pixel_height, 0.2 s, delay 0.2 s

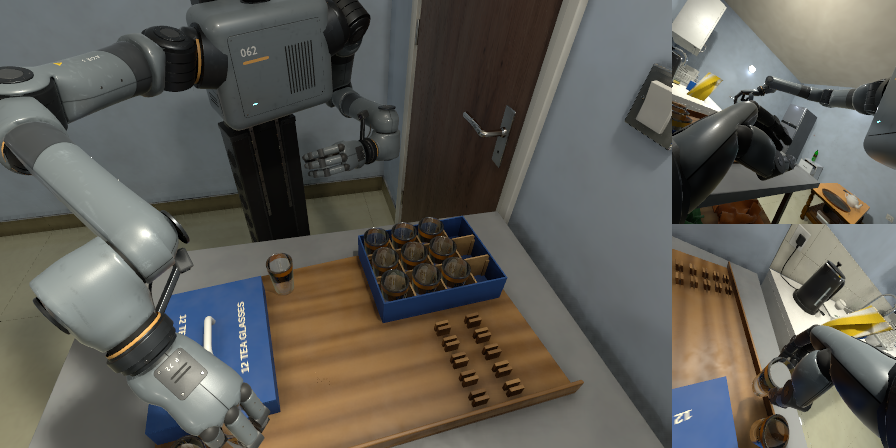R -146 463 172, 1 100 0, 84 -1 -54, 42, tips 17 18 123, 26 77 125, 6 75 124, -13 40 60. L -83 478 744, -98 15 -12, -4 47 88, 15, tips 17 -31 123, 25 -63 124, 6 -63 124, -14 -63 121. Camera 627, -3 68 73, 100 5 0

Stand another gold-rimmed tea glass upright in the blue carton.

R285352184500500500485t501515498i499490499m500493499r500501496 L310159149500500500501t500501500i500500500m500500500r499500500
